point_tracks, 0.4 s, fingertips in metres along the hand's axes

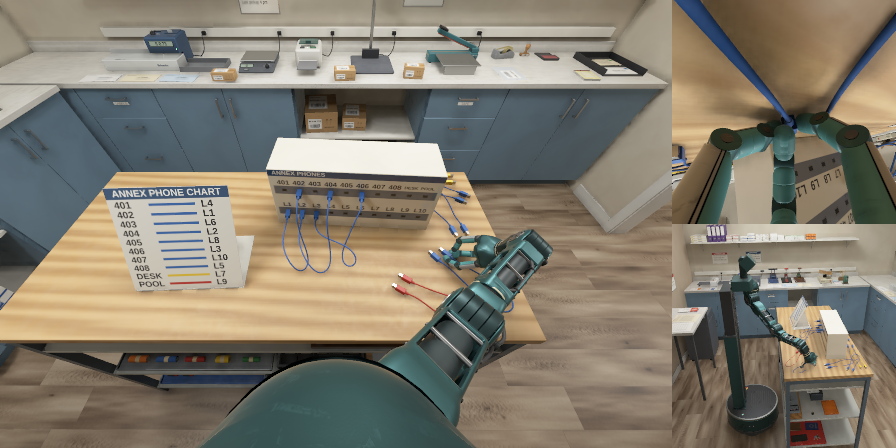R 352 86 801, -55 9 83, -83 -20 -53, 11, tips 0 -8 152, 18 11 155, 10 -6 134. Base. Head 0 50. Camera 688, 0 -64 -77
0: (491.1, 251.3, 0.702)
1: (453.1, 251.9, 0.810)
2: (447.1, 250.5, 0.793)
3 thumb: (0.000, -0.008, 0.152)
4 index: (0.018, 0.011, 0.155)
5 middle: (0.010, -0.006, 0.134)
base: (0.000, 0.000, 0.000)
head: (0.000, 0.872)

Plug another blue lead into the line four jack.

0: (491.6, 250.8, 0.700)
1: (452.4, 251.2, 0.805)
2: (448.5, 250.3, 0.794)
3 thumb: (0.000, -0.004, 0.151)
4 index: (0.016, 0.009, 0.154)
5 middle: (0.009, -0.005, 0.134)
